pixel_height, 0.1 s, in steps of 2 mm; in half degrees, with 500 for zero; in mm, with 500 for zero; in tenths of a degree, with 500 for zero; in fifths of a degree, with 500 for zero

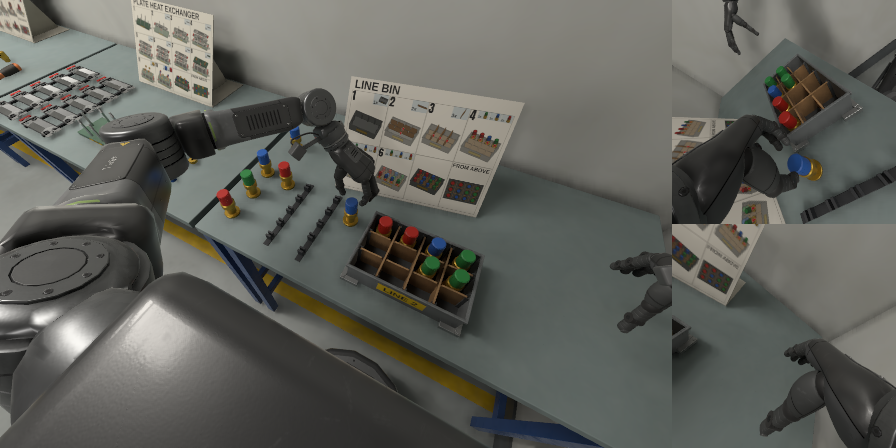R 496 450 157, 0 100 0, 46 0 89, 96, tips 15 -12 123, 21 106 124, 4 106 125, -13 107 122, -28 104 102. L 43 510 430, 0 100 0, -88 0 47, 41, tips 15 -19 124, 24 -75 125, 6 -75 125, -10 -41 66, -21 -39 60. Base. Head 28 56. Camera 1475, 0 83 56, 100 0 0

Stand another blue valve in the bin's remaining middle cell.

R623293513 L352195481500500500501t500501500i500500500m500500500r500500500l500500500 B500500500
